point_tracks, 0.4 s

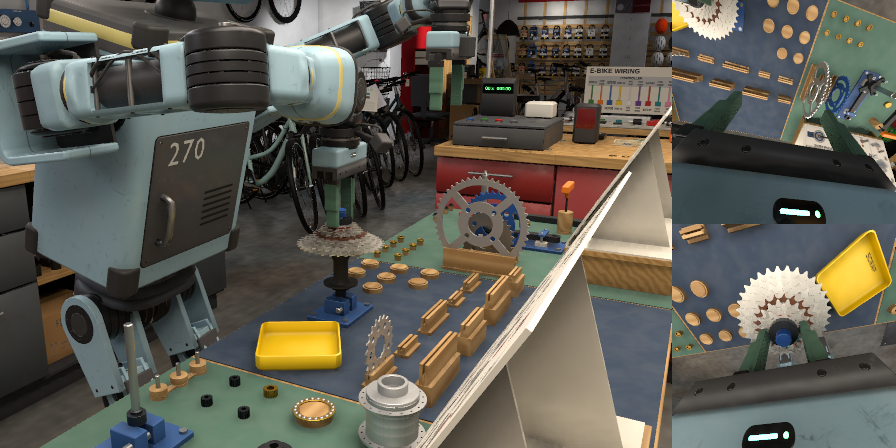R 7 -13 1106, 0 97 26, -45 23 -86, 43. L 201 -223 1191, 0 97 26, 45 -23 86, 110. Camera 451, 0 -97 -26
0: (339.2, 144.6, 1.075)
1: (347.1, 211.4, 1.133)
2: (330.5, 219.7, 1.080)
10: (448.3, 31.3, 1.160)
11: (456.1, 97.7, 1.247)
12: (434.0, 102.7, 1.136)

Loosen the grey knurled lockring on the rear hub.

0: (339.2, 144.7, 1.075)
1: (342.0, 214.0, 1.116)
2: (336.0, 217.0, 1.097)
10: (448.4, 31.4, 1.160)
11: (456.3, 97.7, 1.247)
12: (434.2, 102.8, 1.136)
